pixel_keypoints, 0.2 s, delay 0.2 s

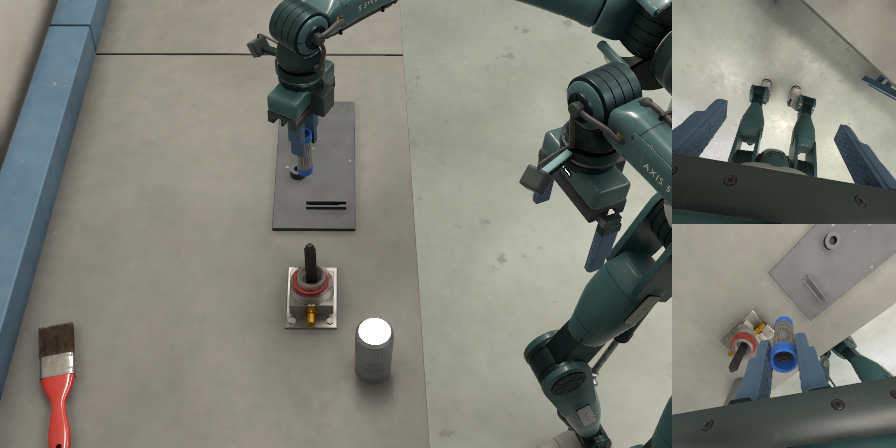R -47 -123 1403, 1 66 75, 49 -66 57, 23. L 284 3 1155, 0 66 75, -38 -69 61, 110. Camera 1191, 0 -66 -75

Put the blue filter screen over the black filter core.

R467345445463452449477426448 L748398500
